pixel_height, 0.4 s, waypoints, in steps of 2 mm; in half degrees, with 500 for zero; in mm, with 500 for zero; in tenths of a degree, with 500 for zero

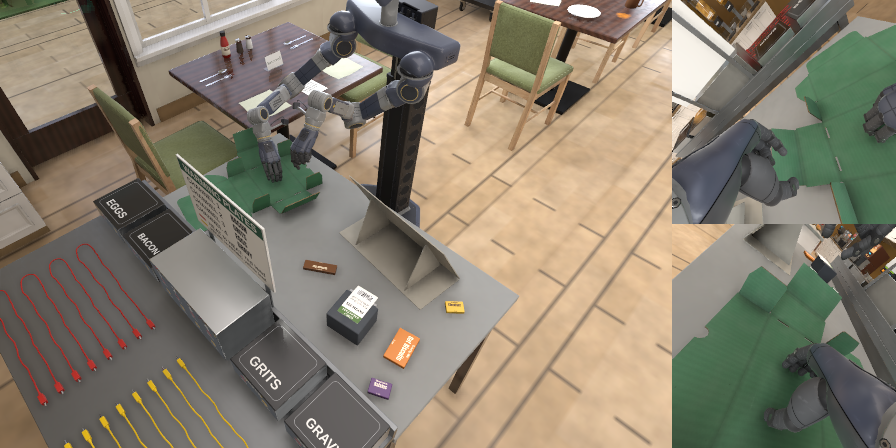R -254 1237 1400, -1 100 0, 40 0 -92, 66, tips 17 14 125, 21 94 126, 4 95 125, -13 97 122, -28 96 107. L -122 1078 1267, 9 100 -3, 65 -4 76, 20, tips 15 -23 124, 15 -73 126, 6 -44 74, -10 -40 66, -21 -39 59. Base. Camera 2035, 0 75 67, 100 0 0

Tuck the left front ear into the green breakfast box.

R270165393499496499523t496477498i500502500m500500500r500499500l500501500 L304153477488548499483t501486497i502518495m500500499r500500499l500500499 B500500500
